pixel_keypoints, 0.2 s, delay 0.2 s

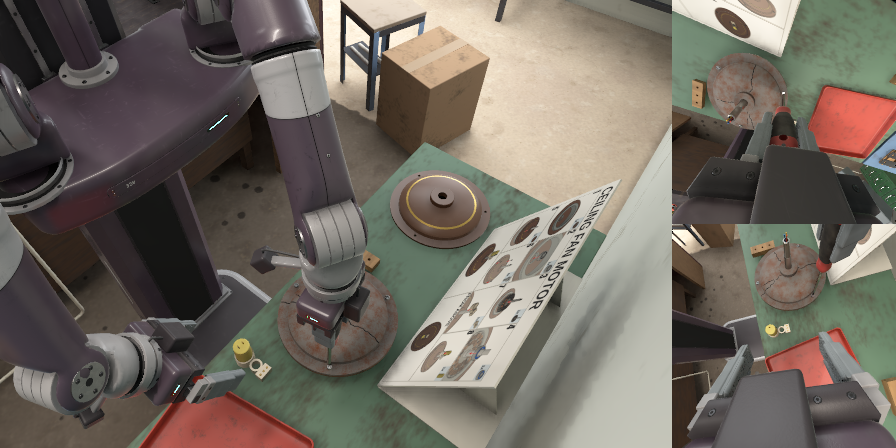R -173 177 691, 39 15 91, 73 54 -41, 94. L -5 142 714, 0 60 80, -46 71 -53, 33. Base. Camera 865, 0 -60 -80

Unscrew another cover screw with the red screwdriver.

R307705500 L491587499478662511506642487 B500500500
